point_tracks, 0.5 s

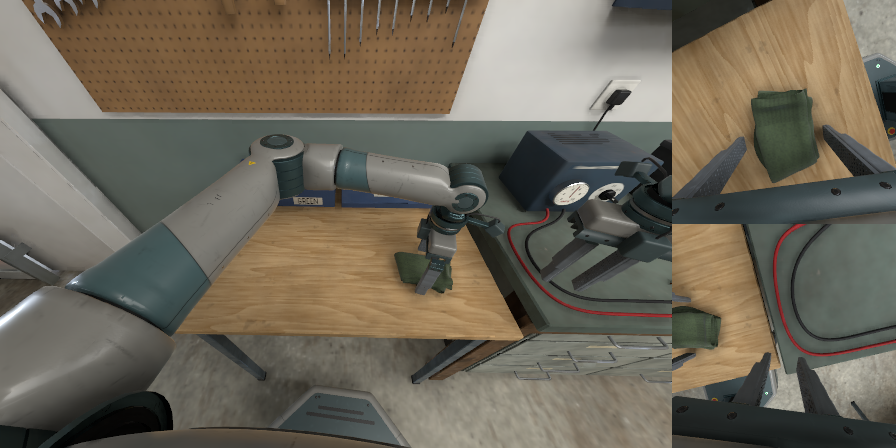R 445 106 437, 0 69 73, 92 29 -28, 42. L 228 114 592, 0 69 73, -30 70 -66, 125. Base. Head 6 46. Camera 533, 0 -69 -73
0: (619.5, 238.0, 0.350)
1: (544.2, 271.8, 0.446)
2: (582.3, 283.1, 0.429)
10: (436.0, 237.2, 0.505)
11: (419.9, 290.8, 0.545)
12: (422.2, 245.4, 0.640)
base: (0.000, 0.000, 0.000)
head: (0.112, 0.808)

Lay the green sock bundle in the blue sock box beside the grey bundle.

0: (619.6, 238.0, 0.350)
1: (544.3, 271.8, 0.445)
2: (582.4, 283.1, 0.428)
10: (434.4, 241.3, 0.515)
11: (419.2, 285.0, 0.570)
12: (420.7, 255.6, 0.633)
